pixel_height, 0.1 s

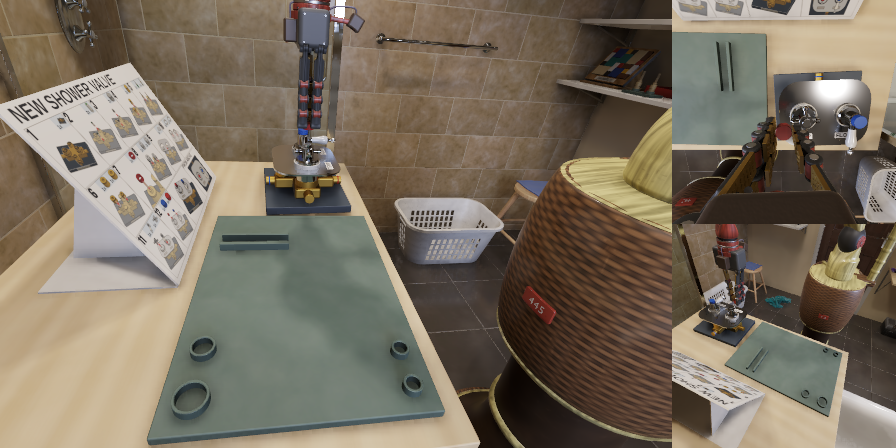R -43 162 684, 0 100 -1, -20 1 98, 22. Camera 372, 4 51 86, 100 -8 0

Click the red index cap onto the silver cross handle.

R309111210501500500494
